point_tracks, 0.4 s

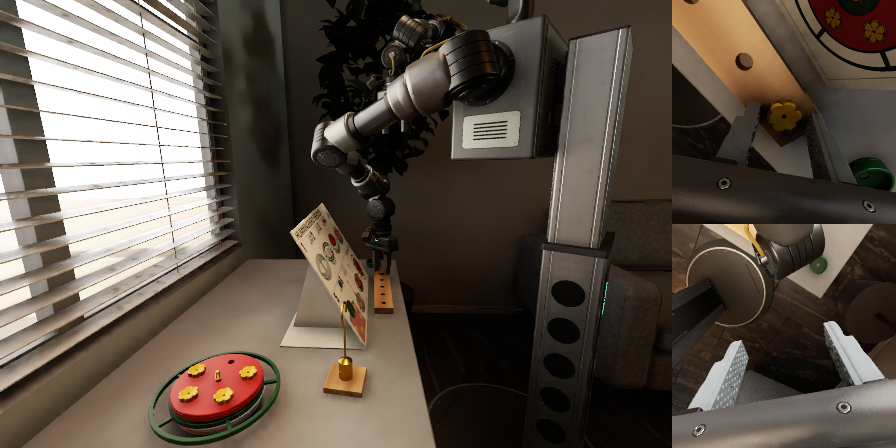R 190 -307 1017, 4 98 21, -61 -14 78, 70. L 156 154 1073, 4 98 20, -58 -14 80, 42. Base. Camera 410, -3 -98 -20
0: (393.7, 88.5, 0.993)
1: (404.6, 126.7, 0.982)
2: (383.5, 129.3, 1.053)
10: (380.4, 233.9, 1.049)
11: (374.5, 265.8, 1.098)
12: (387.2, 270.5, 1.048)
base: (0.000, 0.000, 0.000)

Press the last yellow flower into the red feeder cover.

0: (393.6, 88.5, 0.992)
1: (404.5, 126.7, 0.982)
2: (383.5, 129.3, 1.052)
10: (380.3, 234.1, 1.049)
11: (378.4, 267.5, 1.082)
12: (382.9, 269.1, 1.065)
